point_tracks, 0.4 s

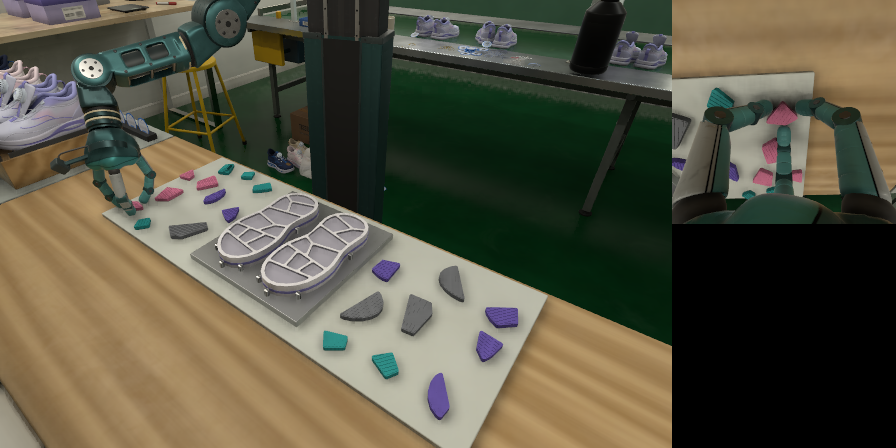R -418 -44 845, 2 81 59, -32 -56 77, 33, tips 0 -25 152, 21 12 152, -21 12 152. Base. Camera 1300, -1 -81 -59
0: (110.0, 147.3, 0.774)
1: (129.1, 208.0, 0.825)
2: (130.6, 194.7, 0.865)
3: (0.000, -0.025, 0.152)
4: (0.021, 0.012, 0.152)
5: (-0.021, 0.012, 0.152)
base: (0.000, 0.000, 0.000)

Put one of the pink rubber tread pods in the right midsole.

0: (110.3, 147.5, 0.775)
1: (129.4, 207.2, 0.828)
2: (130.7, 195.8, 0.863)
3: (0.000, -0.020, 0.152)
4: (0.019, 0.011, 0.152)
5: (-0.017, 0.010, 0.152)
